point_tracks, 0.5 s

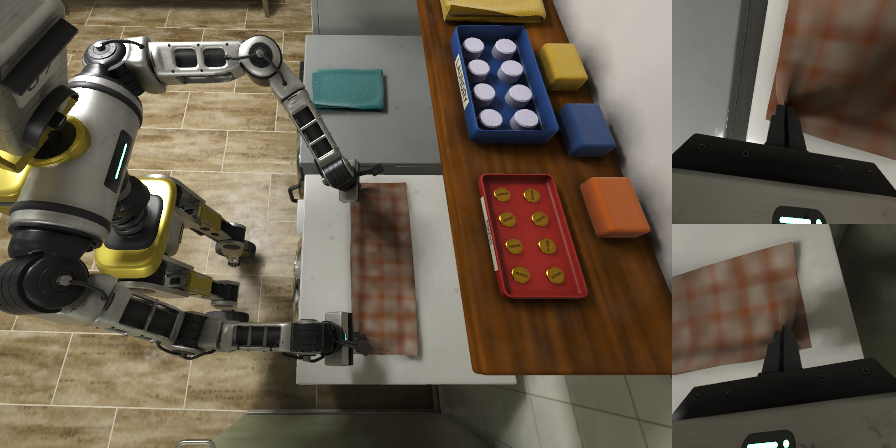R 61 287 767, 56 30 77, 0 93 -37, 2. L 65 -110 929, 29 6 96, -1 100 -6, 2. Camera 1701, 1 -37 -93
0: (332.1, 337.1, 0.674)
1: (359.1, 333.2, 0.771)
2: (359.4, 342.7, 0.763)
10: (346.4, 178.8, 0.814)
11: (356.4, 190.4, 0.928)
12: (356.4, 183.1, 0.930)

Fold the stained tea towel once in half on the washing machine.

0: (331.8, 339.4, 0.684)
1: (358.4, 334.5, 0.782)
2: (358.7, 345.4, 0.772)
10: (346.0, 171.1, 0.830)
11: (356.1, 192.5, 0.936)
12: (355.9, 185.0, 0.943)
